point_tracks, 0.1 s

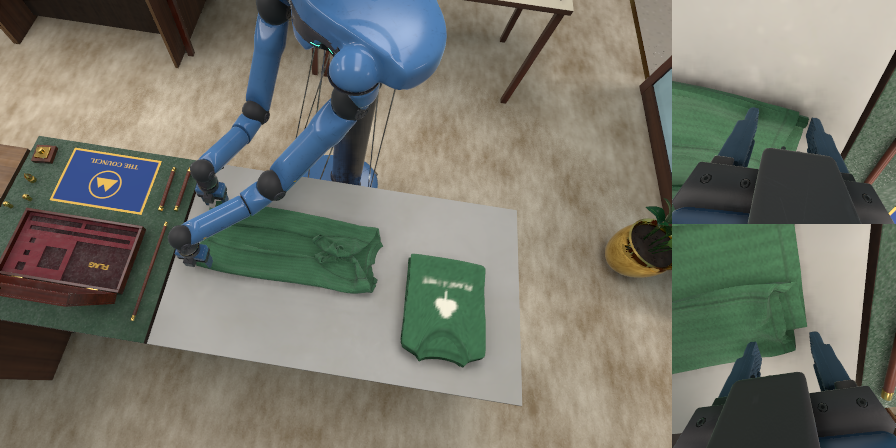R -450 -82 1487, -6 41 91, -99 -15 0, 60. L -483 133 1396, -6 41 91, -99 -15 0, 60. Base. Camera 1396, 4 -38 -92
0: (208.8, 185.6, 1.378)
1: (226.6, 202.8, 1.487)
2: (205.6, 199.7, 1.487)
10: (189.8, 248.6, 1.287)
11: (188.1, 258.6, 1.397)
12: (210.2, 262.1, 1.396)
base: (0.000, 0.000, 0.000)

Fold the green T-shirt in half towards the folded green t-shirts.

0: (208.4, 187.1, 1.387)
1: (226.4, 203.8, 1.497)
2: (205.7, 200.6, 1.497)
10: (189.2, 249.7, 1.296)
11: (188.0, 259.1, 1.407)
12: (209.9, 262.4, 1.406)
